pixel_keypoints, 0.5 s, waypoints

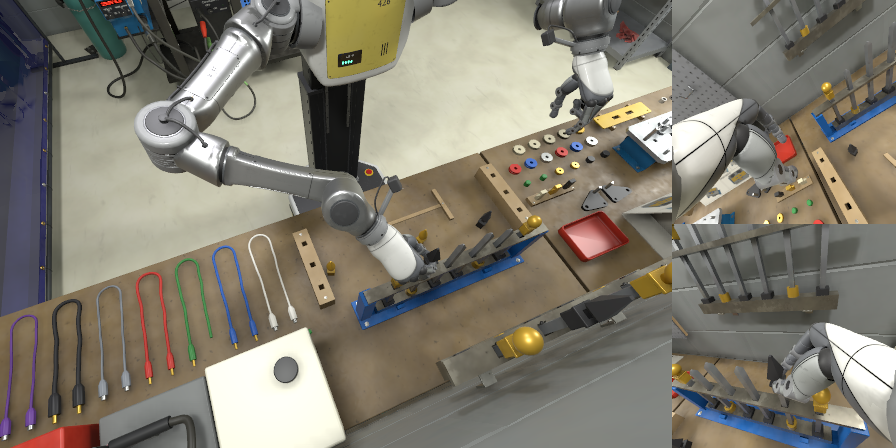R 192 75 686, 64 14 76, 34 84 -43, 2, tips 16 36 135, 18 61 136, 7 48 72, -11 45 63. L 538 -244 787, 0 48 88, -38 -81 44, 25, tips 14 -22 134, 16 -80 135, 7 -47 80, -11 -43 71. Base. Camera 1727, 0 -47 -88

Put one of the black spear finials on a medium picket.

R562550512587550509591559513t503507499i501493498m500500499r500500500 L758280500719337498729353502t500500500i500500500m499500500r500500500 B500500500
